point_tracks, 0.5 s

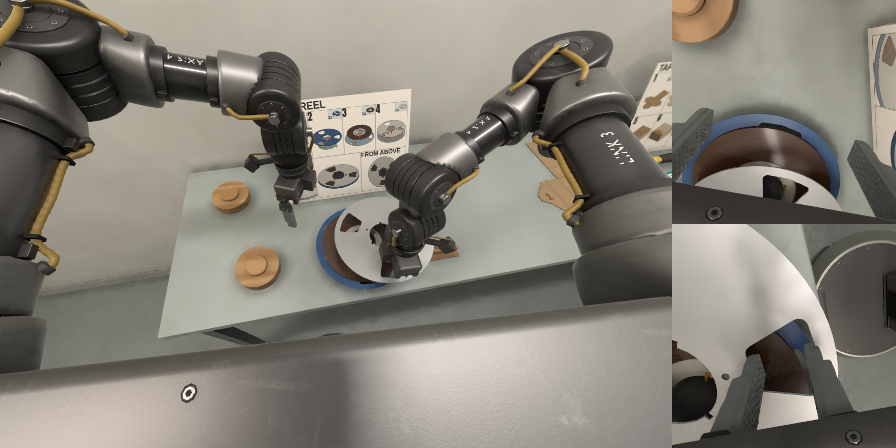R 142 106 593, 1 53 85, 13 84 -53, 33. L -90 -52 598, 0 53 85, 26 -82 51, 110. Base. Head -6 58. Camera 642, 0 -53 -85
0: (403.1, 243.4, 0.492)
1: (389.0, 255.9, 0.607)
2: (394.5, 275.9, 0.579)
10: (292.1, 167.9, 0.497)
11: (307.5, 183.6, 0.632)
12: (290.3, 223.7, 0.565)
base: (0.000, 0.000, 0.000)
head: (-0.107, 1.012)

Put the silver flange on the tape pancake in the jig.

0: (383.0, 246.0, 0.500)
1: (371.4, 254.6, 0.620)
2: (378.8, 280.5, 0.584)
10: (292.2, 168.0, 0.496)
11: (307.6, 183.6, 0.631)
12: (290.4, 223.7, 0.565)
